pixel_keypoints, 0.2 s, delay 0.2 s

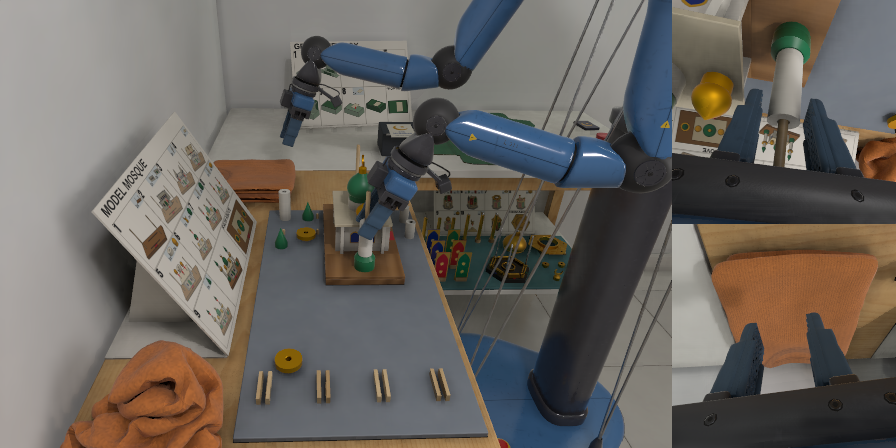R -125 -223 1255, -35 84 41, 21 50 -84, 40. L 56 1 892, -49 76 43, 4 51 -86, 38. Base. Camera 574, 2 -86 -51

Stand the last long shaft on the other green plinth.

R467324452448384454452399447 L565373464531468466528446468 B500500500
